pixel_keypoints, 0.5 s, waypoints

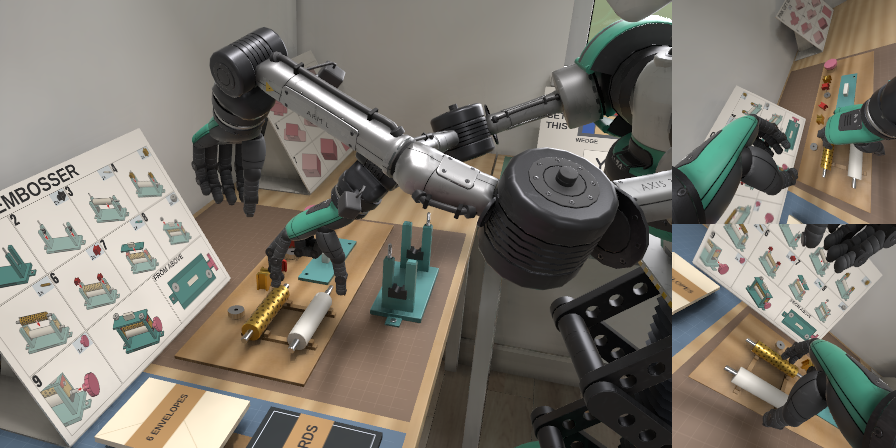R -40 86 916, -1 91 42, -95 -13 28, 84, tips 15 -2 124, 24 97 126, 6 98 125, -10 40 67, -22 39 60. L -120 -32 808, -1 91 42, 41 38 -82, 30, tips 15 -24 124, 21 -69 125, 4 -69 125, -13 -70 121, -28 -72 110. Base. Camera 1295, 1 -91 -42

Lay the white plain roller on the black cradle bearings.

R474524526494636531454624518t500517500i500478499m500477500r500500500l500500500 L402327500414473498402451502t500501499i500501499m500500500r500499500l500500500 B500500500
